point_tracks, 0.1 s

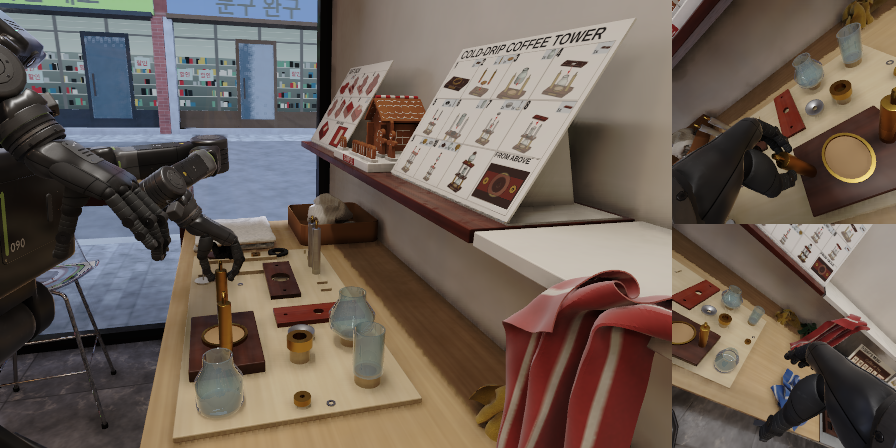R -280 30 561, -2 96 27, 99 -3 16, 96, tips 15 -12 123, 21 106 124, 4 106 125, -13 107 122, -28 104 102. L -251 111 981, -2 97 26, -93 8 -35, 25, tips 15 -27 124, 24 -67 125, 7 -67 125, -10 -40 66, -21 -39 60. Base. Camera 1281, 2 -96 -27
0: (98.5, 150.3, 0.528)
1: (60.6, 248.6, 0.551)
2: (159.5, 245.2, 0.570)
3: (0.015, -0.012, 0.123)
4: (0.021, 0.106, 0.124)
5: (0.004, 0.106, 0.125)
6: (-0.013, 0.107, 0.122)
7: (-0.028, 0.104, 0.102)
10: (217.3, 220.6, 0.950)
11: (209.4, 274.9, 0.973)
12: (230.5, 272.5, 0.989)
13: (0.015, -0.027, 0.124)
14: (0.024, -0.067, 0.125)
15: (0.007, -0.067, 0.125)
16: (-0.010, -0.040, 0.066)
17: (-0.021, -0.039, 0.060)
base: (0.000, 0.000, 0.000)

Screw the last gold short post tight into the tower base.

0: (98.7, 150.2, 0.527)
1: (60.9, 248.5, 0.551)
2: (159.8, 245.0, 0.570)
10: (217.8, 220.7, 0.949)
11: (213.0, 276.2, 0.966)
12: (227.5, 271.2, 0.996)
13: (0.015, -0.029, 0.124)
14: (0.024, -0.063, 0.125)
15: (0.007, -0.062, 0.125)
17: (-0.021, -0.040, 0.059)
